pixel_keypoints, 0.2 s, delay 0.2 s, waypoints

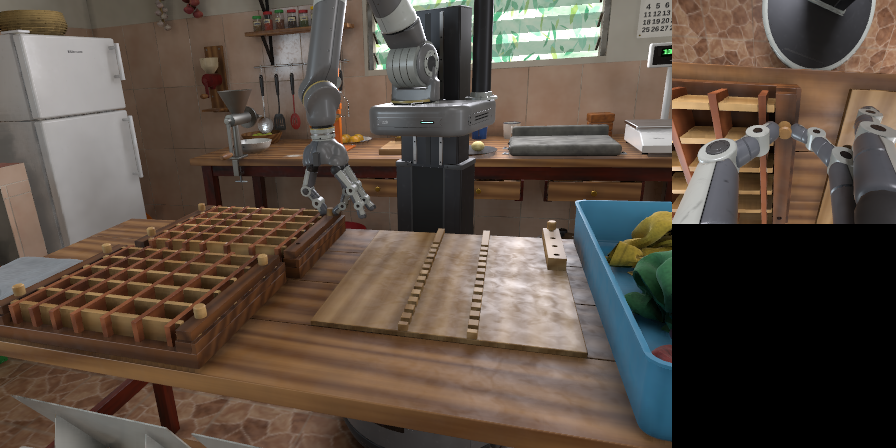R -16 -43 1244, 8 95 31, 94 2 -33, 11, tips 0 -17 174, 30 102 174, 0 17 177, -30 94 176. Base. Camera 418, -6 -95 -30

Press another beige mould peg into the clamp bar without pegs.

R488404499489473497496473500t500520490i500506496m500465482r500500500 B500500500
